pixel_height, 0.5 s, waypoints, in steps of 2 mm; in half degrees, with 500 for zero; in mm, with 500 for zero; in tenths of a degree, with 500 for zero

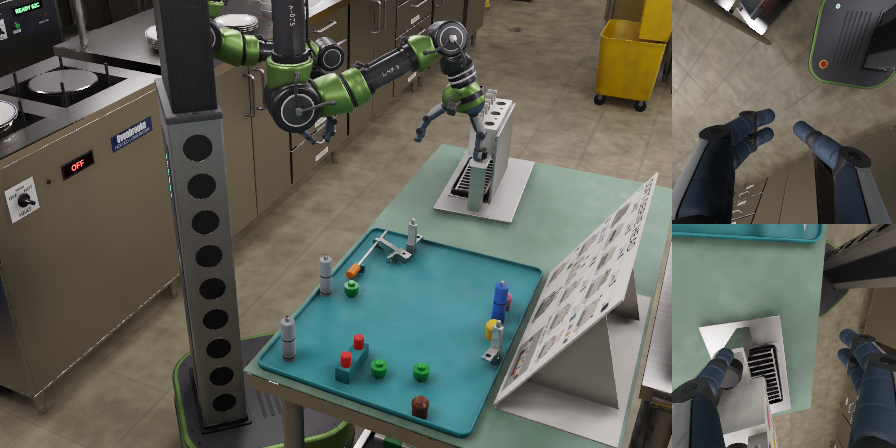R 249 700 1512, -18 98 7, -91 -20 37, 117, tips 0 -67 147, 12 68 147, -12 68 147. L -47 862 1907, 18 98 7, -93 19 -33, 20, tips 0 19 145, 12 -18 147, -12 -18 147. Base. Camera 1772, 0 51 86, 100 0 0

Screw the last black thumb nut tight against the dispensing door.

R444141536500499500499t500500500i500500500m500499500 L318136455500500500501t500500500i500500500m500500500 B500500500
